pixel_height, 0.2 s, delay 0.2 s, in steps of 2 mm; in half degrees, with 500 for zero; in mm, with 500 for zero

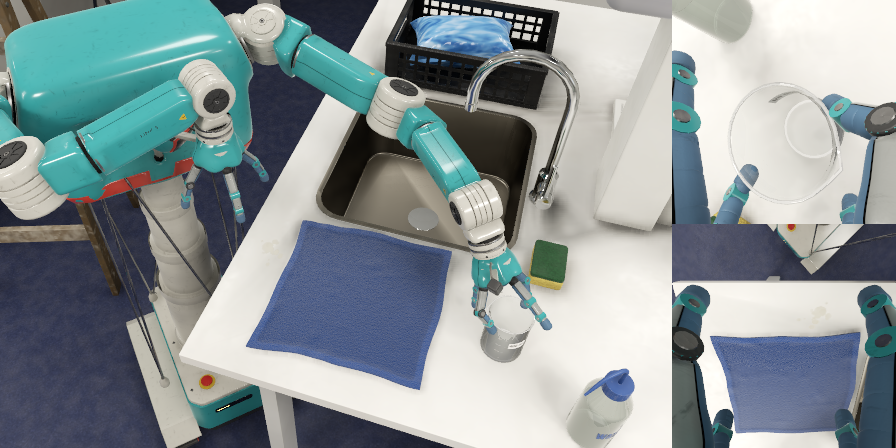R -196 790 786, 0 100 0, 89 0 45, 126, tips 0 -73 123, 72 0 123, 0 72 123, -72 0 123. L 298 930 618, 34 83 -44, -78 -1 -63, 69, tips 0 44 123, 81 0 120, 0 -38 123, -81 0 120. Camera 1923, 0 75 67, 100 0 0

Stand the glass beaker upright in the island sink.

R224188567500500500500 L509297510500498500485t500476494i500500500m500530490r500500500
